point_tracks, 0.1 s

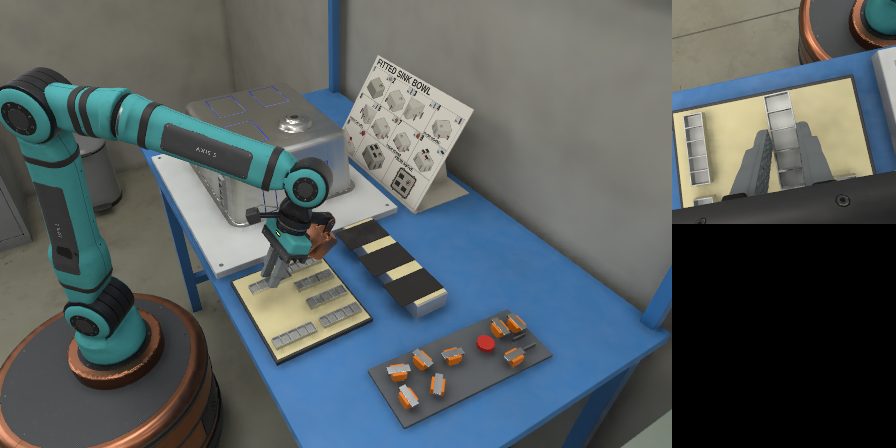R -136 110 1042, -38 84 38, -52 -54 66, 25. Base. Camera 794, 0 -78 -63
0: (289.6, 227.2, 0.996)
1: (274.3, 282.4, 1.027)
2: (264.9, 269.3, 1.057)
base: (0.000, 0.000, 0.000)

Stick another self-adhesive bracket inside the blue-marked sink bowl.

0: (288.5, 213.3, 0.995)
1: (278.1, 266.4, 1.039)
2: (272.8, 261.2, 1.051)
